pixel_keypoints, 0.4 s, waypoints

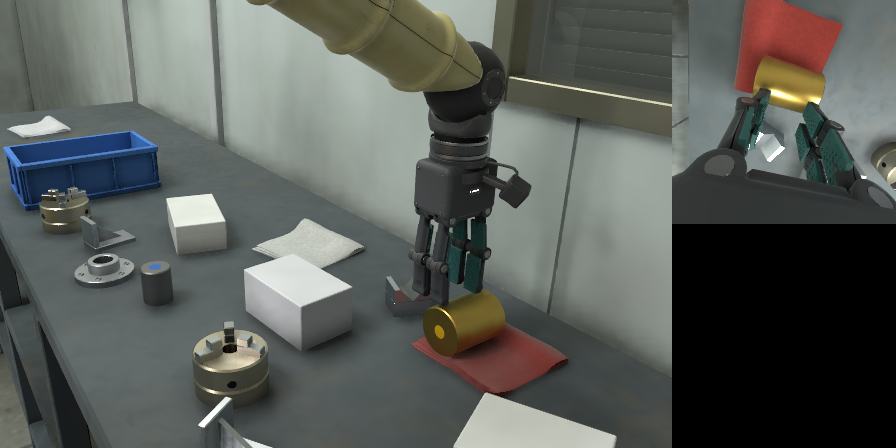R 134 65 747, -1 93 36, -81 21 -54, 44. Camera 1219, 1 -93 -37

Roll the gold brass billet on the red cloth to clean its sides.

R618430500628562501590582501
